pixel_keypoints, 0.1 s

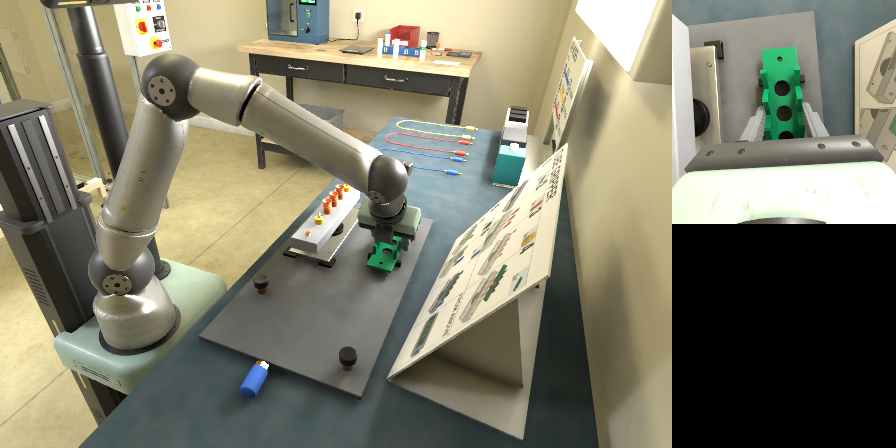R 118 35 869, 17 48 86, 92 23 -31, 50. Camera 529, 2 -84 -54

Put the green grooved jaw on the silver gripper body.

R551470489542511488568519492
